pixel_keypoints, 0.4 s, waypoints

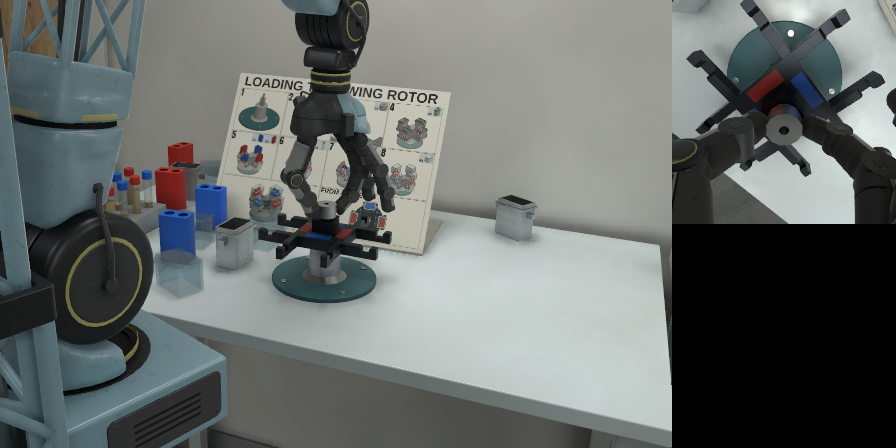R -15 -34 1156, -4 94 35, 88 -14 45, 26, tips 0 -25 176, 30 95 176, 0 24 178, -30 94 176. Base. Camera 514, 3 -93 -36

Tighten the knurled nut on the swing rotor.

R492353500480466506499465494t500510497i500500500m500484495r500500500
